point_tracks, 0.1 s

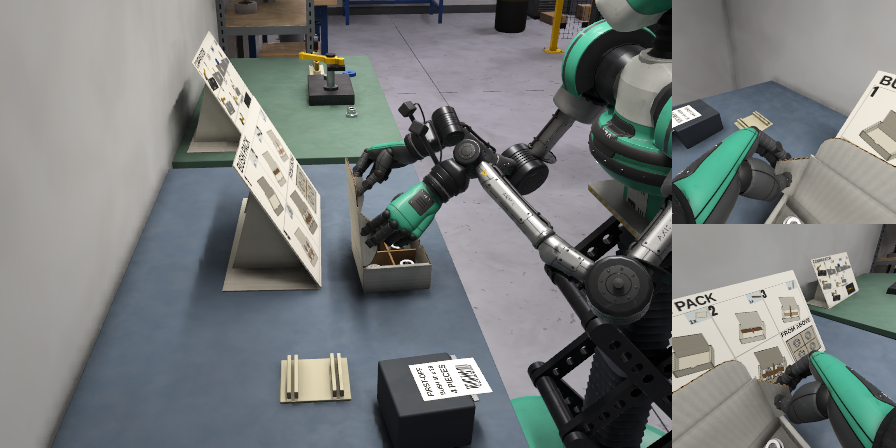R 49 -73 1385, -54 84 -2, -58 -35 74, 0, tips 15 42 124, 24 53 125, 7 56 125, -10 43 56, -22 42 51. L 63 18 1215, -58 50 64, 47 -44 77, 0, tips 12 -41 123, 24 -52 125, 5 -55 126, -11 -43 56, -22 -42 51. Base. Camera 717, -1 -89 -47
0: (389.2, 139.7, 1.387)
1: (361.3, 189.6, 1.377)
2: (355.5, 186.6, 1.392)
3: (0.015, 0.042, 0.124)
4: (0.024, 0.053, 0.125)
5: (0.007, 0.056, 0.125)
6: (-0.010, 0.043, 0.056)
7: (-0.022, 0.042, 0.051)
10: (413.0, 198.5, 1.137)
11: (372.1, 230.2, 1.222)
12: (367.4, 235.1, 1.207)
13: (0.012, -0.041, 0.123)
14: (0.024, -0.052, 0.125)
15: (0.005, -0.055, 0.126)
16: (-0.011, -0.043, 0.056)
17: (-0.022, -0.042, 0.051)
base: (0.000, 0.000, 0.000)

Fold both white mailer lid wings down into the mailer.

0: (390.8, 140.5, 1.379)
1: (362.1, 190.5, 1.372)
2: (356.4, 187.3, 1.387)
3: (0.020, 0.058, 0.117)
4: (0.021, 0.043, 0.121)
5: (0.005, 0.043, 0.119)
6: (-0.011, 0.042, 0.056)
10: (413.8, 196.3, 1.145)
11: (372.4, 229.1, 1.227)
12: (368.2, 234.1, 1.211)
13: (0.020, -0.057, 0.117)
14: (0.021, -0.045, 0.122)
15: (0.005, -0.040, 0.119)
17: (-0.021, -0.041, 0.052)
